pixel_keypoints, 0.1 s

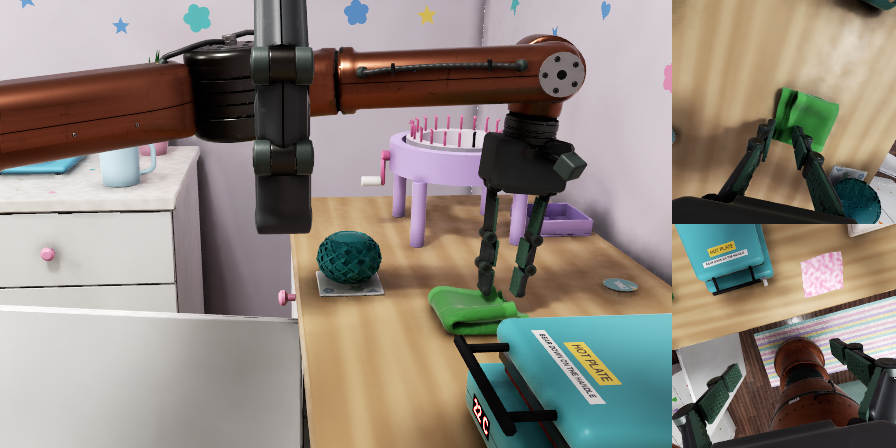R -32 -19 401, -1 95 30, 9 30 -95, 138. L 215 69 897, -10 95 29, -99 -6 -14, 31. Camera 1145, 1 -95 -30

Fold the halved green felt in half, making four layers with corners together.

R442130500 L680458505646590505683593504
